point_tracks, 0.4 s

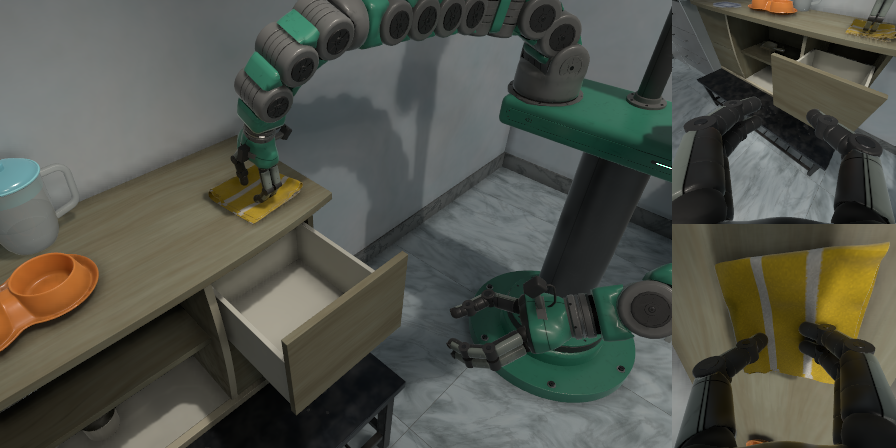R -173 -78 1015, -20 62 76, 74 60 -29, 34, tips 0 -27 145, 12 24 146, -12 24 146. L 185 157 718, -90 20 39, 20 -62 76, 50, tips 0 34 146, 12 -33 146, -12 -33 147. Camera 1407, -2 -77 -64
0: (257.0, 143.2, 0.924)
1: (243.5, 178.5, 1.023)
2: (261.3, 193.4, 1.007)
3: (0.000, -0.027, 0.145)
4: (0.012, 0.024, 0.146)
5: (-0.012, 0.024, 0.146)
10: (546.2, 319.0, 0.670)
11: (459.7, 311.1, 0.744)
12: (459.7, 348.1, 0.691)
13: (0.000, 0.034, 0.146)
14: (0.012, -0.033, 0.146)
15: (-0.012, -0.033, 0.147)

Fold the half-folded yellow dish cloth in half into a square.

0: (257.6, 144.2, 0.924)
1: (243.4, 178.9, 1.024)
2: (262.6, 194.9, 1.007)
3: (0.000, -0.026, 0.145)
4: (0.012, 0.029, 0.147)
5: (-0.012, 0.029, 0.147)
10: (546.1, 319.0, 0.670)
11: (459.7, 311.1, 0.744)
12: (459.7, 348.0, 0.691)
13: (0.000, 0.034, 0.145)
